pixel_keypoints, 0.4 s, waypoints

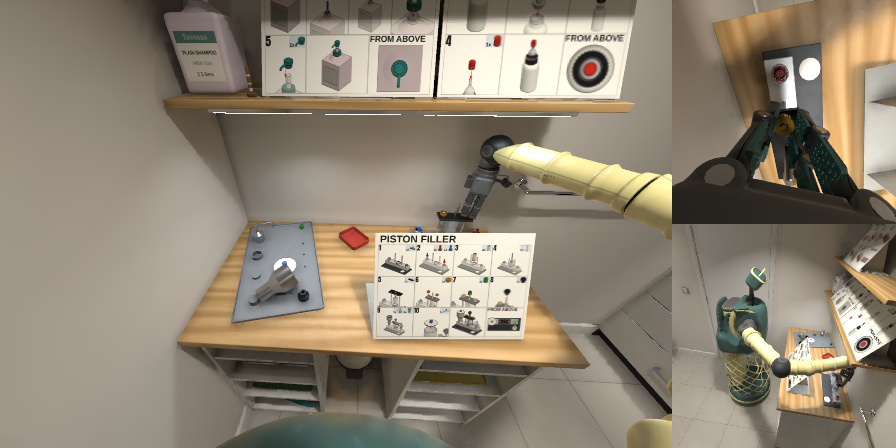R 500 -48 838, 0 79 61, -50 53 -69, 22. Base. Camera 642, 0 -79 -61

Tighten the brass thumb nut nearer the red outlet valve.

R644436499634474503630484495 B500500500
